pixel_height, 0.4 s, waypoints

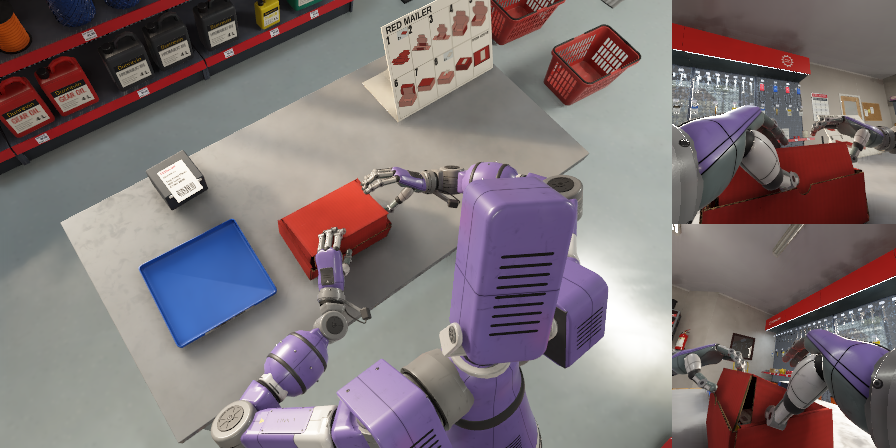R 170 1107 605, -79 42 -44, -56 -79 25, 74, tips 16 4 123, 21 93 125, 4 93 125, -12 94 122. L 86 1111 483, 32 49 81, 38 71 -59, 46, tips 15 -17 125, 21 -77 126, 4 -78 126, -13 -80 122. Base. Camera 1235, 5 90 43, 100 -6 0

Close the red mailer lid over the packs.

R375200121501500500514t490486497i500500500m500500500r500500500 L345244121499500499501t500500500m500500499r501507499 B500500500
